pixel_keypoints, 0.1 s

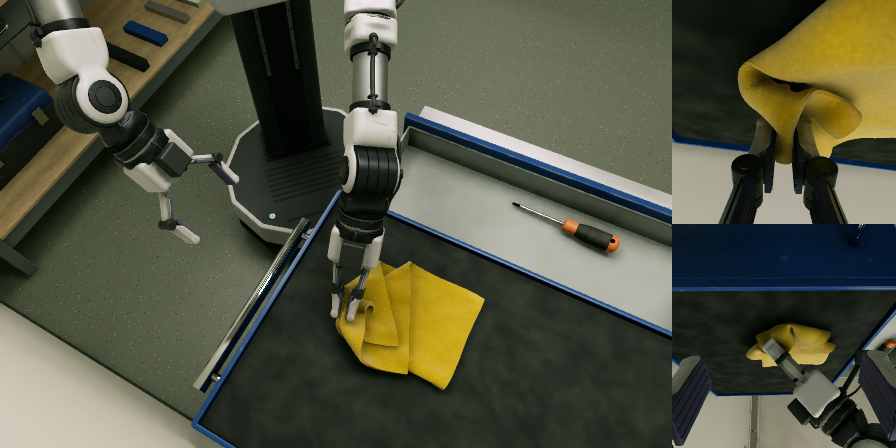R -177 -19 762, 55 59 58, 43 -80 41, 96. L 13 127 794, -15 91 39, 97 21 -12, 10. Camera 1766, -5 -48 -88

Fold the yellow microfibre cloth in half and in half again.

R318397500 L519519504514627503498621502
